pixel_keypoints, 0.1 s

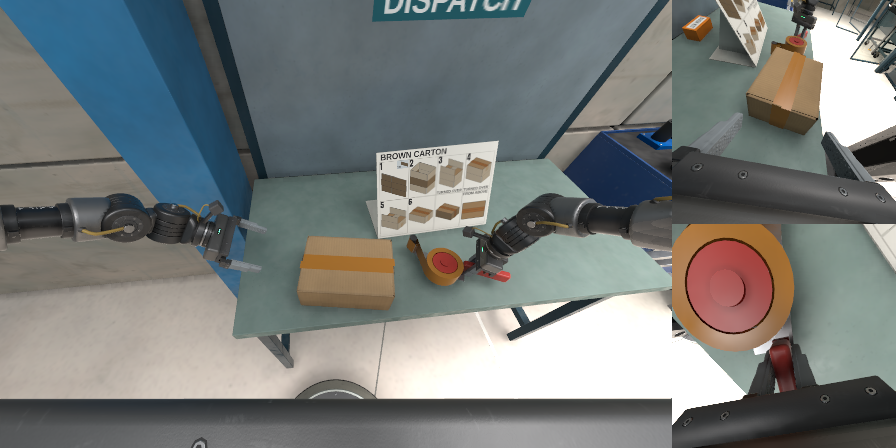R 418 141 779, -16 57 81, 34 -73 59, 22. L -203 64 652, 82 31 48, 6 78 -62, 110. Base. Head 0 52. Camera 1589, 0 -62 -78

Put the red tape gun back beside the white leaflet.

R654527517629560521629552505 L375515501 B500500500
